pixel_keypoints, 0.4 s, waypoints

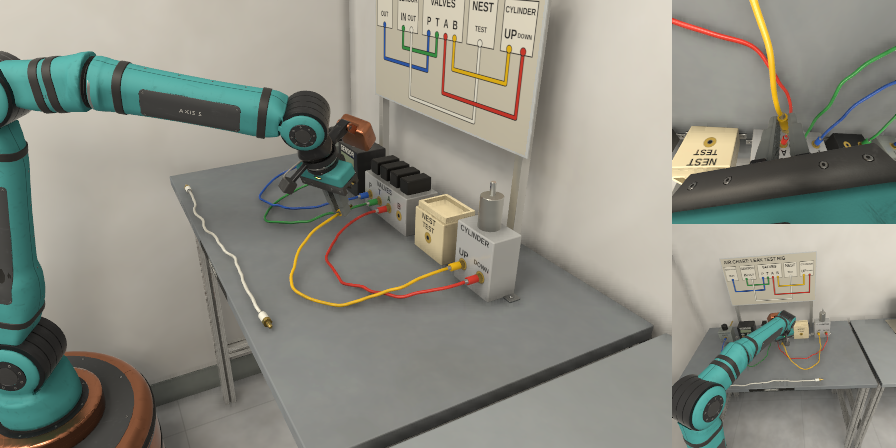R 10 -33 1115, 29 67 68, -76 -27 59, 13. Camera 558, -4 -89 -45

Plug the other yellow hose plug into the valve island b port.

R520418539543486527538481524
